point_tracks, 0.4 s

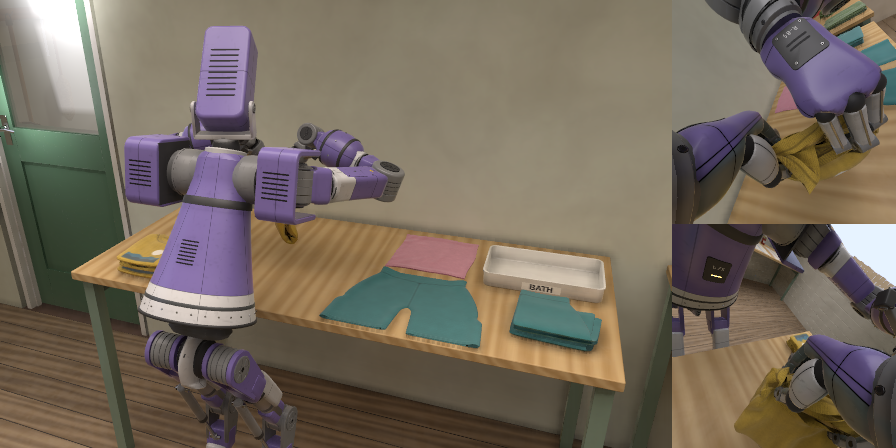R -170 -71 1773, 1 92 40, -98 10 -19, 4, tips 17 40 122, 21 59 125, 4 59 125, -13 55 122. L -190 -112 1870, 1 92 39, -98 10 -19, 6, tips 15 -39 123, 21 -61 125, 5 -60 124, -13 -55 122. Base. Camera 879, -1 -92 -39
0: (277.8, 162.7, 1.725)
1: (283.8, 199.7, 1.775)
2: (276.0, 200.4, 1.771)
3: (0.017, 0.040, 0.122)
4: (0.021, 0.059, 0.125)
5: (0.004, 0.059, 0.125)
6: (-0.013, 0.055, 0.122)
10: (274.3, 152.9, 1.822)
11: (272.4, 189.0, 1.867)
12: (280.3, 188.3, 1.872)
13: (0.015, -0.039, 0.123)
14: (0.021, -0.061, 0.125)
15: (0.005, -0.060, 0.124)
16: (-0.013, -0.055, 0.122)
base: (0.000, 0.000, 0.000)

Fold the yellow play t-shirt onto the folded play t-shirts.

0: (278.9, 162.8, 1.723)
1: (284.1, 199.9, 1.773)
2: (277.6, 200.5, 1.769)
3: (0.017, 0.054, 0.116)
4: (0.020, 0.047, 0.121)
5: (0.004, 0.053, 0.123)
6: (-0.013, 0.054, 0.122)
10: (274.5, 153.0, 1.820)
11: (273.6, 189.0, 1.865)
12: (279.7, 188.4, 1.869)
13: (0.017, -0.055, 0.116)
14: (0.020, -0.050, 0.121)
15: (0.004, -0.055, 0.123)
16: (-0.012, -0.055, 0.122)
